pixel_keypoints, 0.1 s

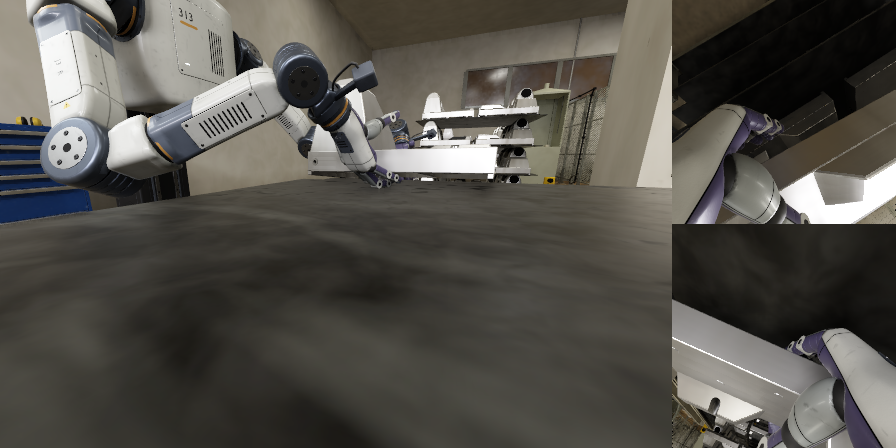R 110 -142 530, 75 -19 63, 4 97 25, 96, tips 15 -12 123, 21 105 124, 4 106 126, -13 107 121, -29 104 103. L 208 -155 753, -14 22 -97, -15 -97 -20, 96, tips 15 12 123, 21 -104 125, 4 -106 126, -12 -107 121, -27 -103 103. Base. Camera 767, 0 -97 -24

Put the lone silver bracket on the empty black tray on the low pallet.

R512385504558335501556429504t500500500i500501500m501507498r500500500l499488506 L573412468575378463580446463t500500500i500498500m500500500r500500500l500498500
